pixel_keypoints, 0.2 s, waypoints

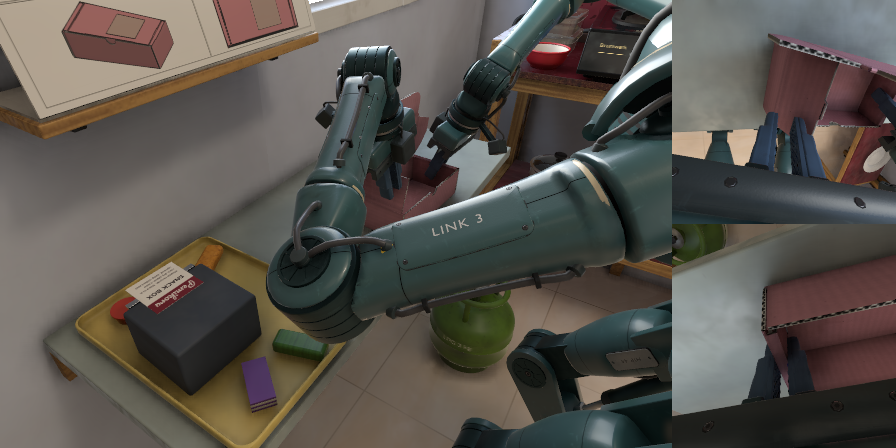R 198 -108 909, -27 64 72, -62 46 -64, 9. L 88 -61 722, 21 63 75, 59 -69 42, 15. Base. Camera 475, -2 -82 -58

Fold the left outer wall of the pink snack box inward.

R624350501599416499593422503 L546358514562431514548457508 B500500500
